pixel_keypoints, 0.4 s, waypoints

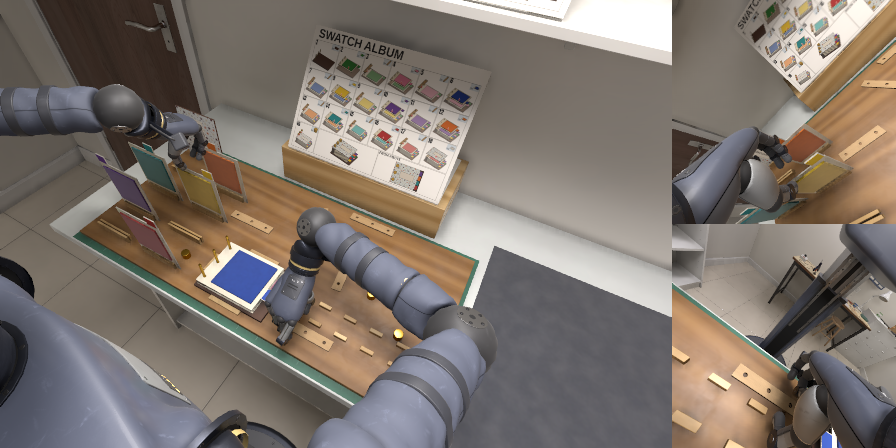R -79 207 769, -4 65 76, -48 65 -59, 30, tips 16 16 108, 16 79 108, 7 43 74, -10 40 67, -21 39 59. L -321 -142 826, -17 55 81, -48 68 -56, 26, tips 15 -27 124, 23 -68 125, 6 -67 126, -10 -41 66, -21 -39 59. Base. Camera 748, 3 -65 -76

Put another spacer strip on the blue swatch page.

R458606502466638499455664504t500502500i500498500m500500499r500500500l500500500 L344338500345412497362392502t500500500r500500500l501500500 B500500500
